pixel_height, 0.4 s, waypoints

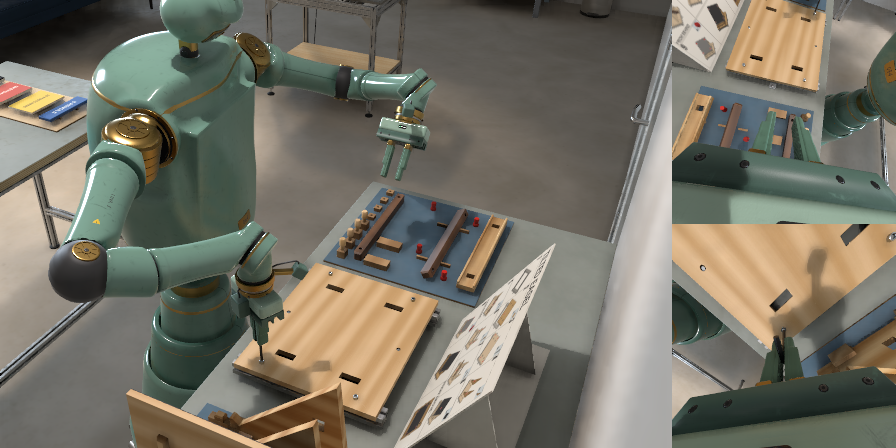R -121 928 977, 3 100 1, 58 -1 -81, 4. L 148 817 1404, -27 77 -58, -91 0 42, 24. Base. Camera 1037, 1 56 83, 100 -2 0

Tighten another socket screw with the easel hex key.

R259333115500500500496 L391173221 B500500500
